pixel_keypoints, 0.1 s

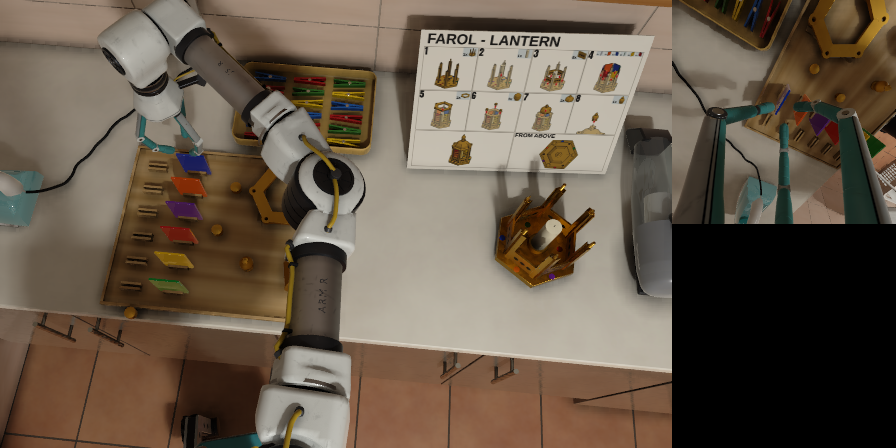R -295 -153 1136, 1 36 93, -10 93 -36, 33, tips 0 -23 200, 20 12 200, -20 11 200. Base. Camera 2041, 0 -36 -93

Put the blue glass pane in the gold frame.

R333341524352374521348405523t500501500i498499499m500500500 B500500500
